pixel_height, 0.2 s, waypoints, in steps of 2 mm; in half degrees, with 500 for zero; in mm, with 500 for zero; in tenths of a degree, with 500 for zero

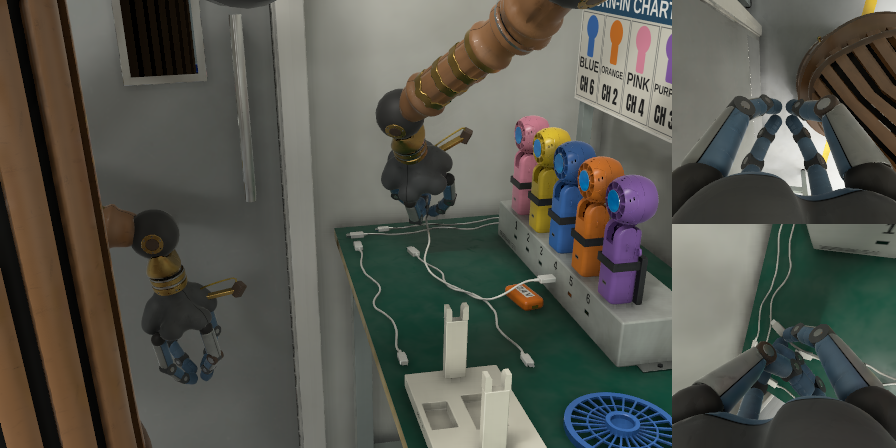R 162 504 1290, 23 81 54, -33 59 -74, 0, tips 0 34 114, 10 1 177, 0 -7 140, -7 3 174. L -276 716 1074, 13 99 9, 82 -6 -57, 16, tips 0 18 179, 18 0 178, 0 -18 179, -17 0 178. Base. Camera 1386, -1 38 93, 100 4 0

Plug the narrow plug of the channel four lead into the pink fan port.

R440197456499575499501t500499504i489499493m500495491r511501493 L197368335500500500499t500500500i500500500m500500500r500500500 B500500500
